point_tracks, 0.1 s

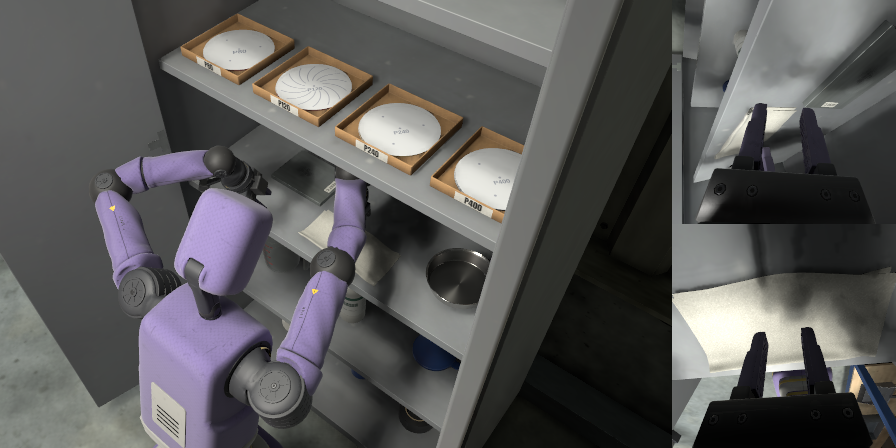R 40 9 1404, 5 62 79, 78 47 -42, 30. L -164 -56 1428, 40 39 83, 22 -92 33, 30. Camera 1110, 0 -66 -75
0: (350.9, 191.6, 1.310)
1: (344.0, 221.7, 1.414)
2: (361.6, 232.2, 1.393)
10: (234.2, 173.9, 1.328)
11: (265.4, 188.4, 1.436)
12: (259.7, 208.2, 1.419)

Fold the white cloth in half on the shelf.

0: (351.0, 191.6, 1.309)
1: (344.2, 221.7, 1.414)
2: (361.9, 232.2, 1.393)
10: (234.2, 173.9, 1.328)
11: (265.4, 188.4, 1.435)
12: (259.8, 208.2, 1.419)
